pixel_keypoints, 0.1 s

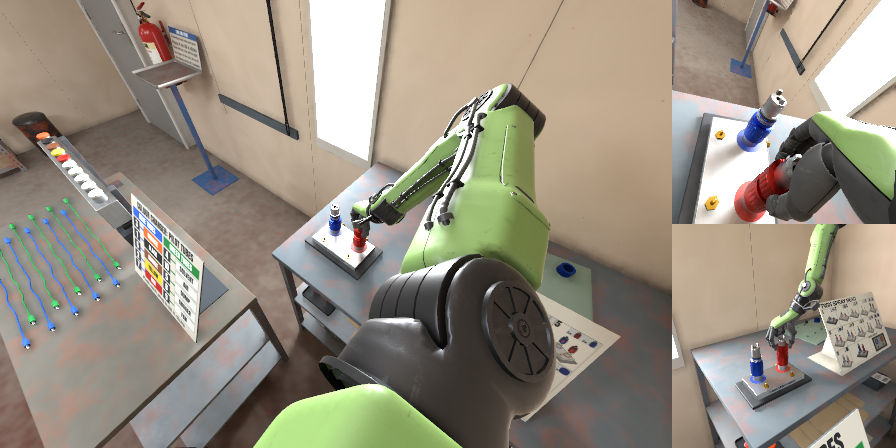R 79 14 841, -1 65 76, -31 -73 61, 38, tips 14 19 124, 25 72 125, 6 74 125, -10 43 56. Base. Head -52 50. Camera 1628, 0 -64 -77

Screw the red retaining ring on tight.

R528467499525513505522497495t503513498i498496499m500495499r500500500 B500500500
